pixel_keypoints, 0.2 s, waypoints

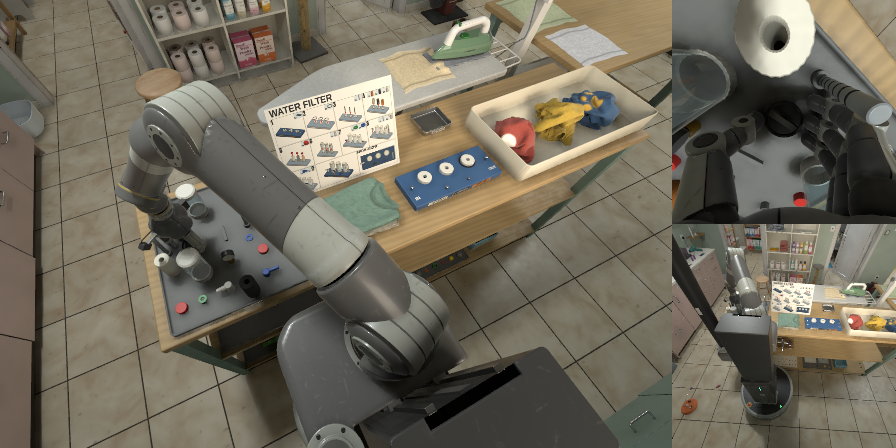R -449 56 968, 0 50 87, -87 -43 25, 53, tips 0 -39 176, 30 38 178, 0 37 178, -30 38 178. Base. Head -26 60. Camera 895, 0 -50 -87

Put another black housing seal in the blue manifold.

R335494492361531494345517492t500501500i500499500m500499500r500499500 B500500500
